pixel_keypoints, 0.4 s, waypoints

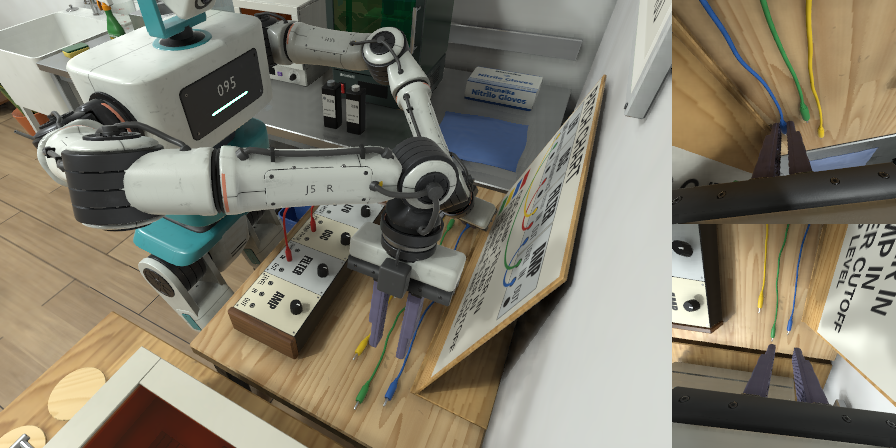R 75 162 566, -5 83 55, 88 30 -37, 28. L 302 -8 917, 44 20 87, -77 -42 49, 10. Base. Camera 657, -4 -72 -69

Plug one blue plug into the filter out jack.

R566575509536663506570686503 L623466483628483482637490488 B500500500
